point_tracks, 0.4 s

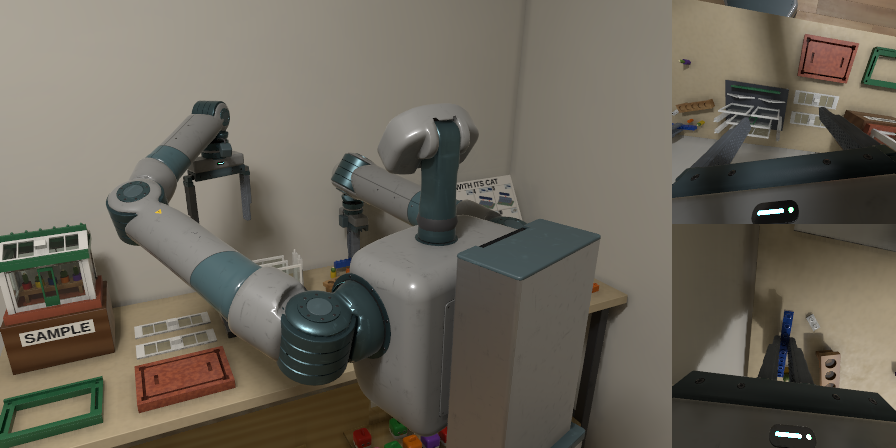R 59 116 1732, 2 94 35, 40 31 -86, 14. L -283 -7 1289, 2 94 35, -78 24 -59, 128. Base. Camera 1561, -2 -94 -35
0: (352.3, 224.1, 1.690)
1: (350.3, 255.8, 1.747)
2: (354.8, 259.7, 1.717)
10: (216.2, 173.5, 1.247)
11: (193.4, 227.5, 1.246)
12: (247.2, 213.6, 1.332)
base: (0.000, 0.000, 0.000)

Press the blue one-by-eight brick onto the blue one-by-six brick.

0: (373.8, 209.8, 1.631)
1: (372.7, 243.8, 1.682)
2: (374.8, 246.0, 1.664)
10: (216.2, 173.4, 1.246)
11: (193.4, 227.4, 1.245)
12: (247.3, 213.5, 1.331)
